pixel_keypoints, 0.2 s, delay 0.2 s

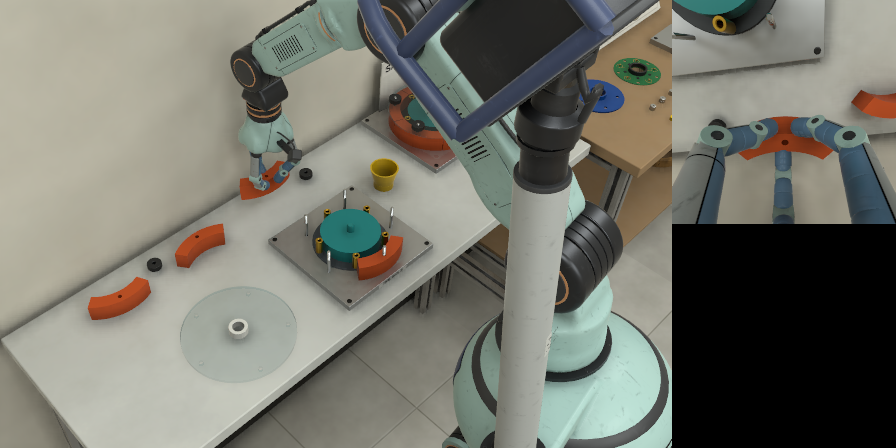R -123 -86 1473, -1 69 72, -99 8 -9, 22, tips 0 -16 145, 14 8 145, -22 12 147. Base. Camera 1932, 1 -69 -72

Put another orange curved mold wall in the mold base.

R438355469448434469433433472t500504498i493501498m515492493 B500500500
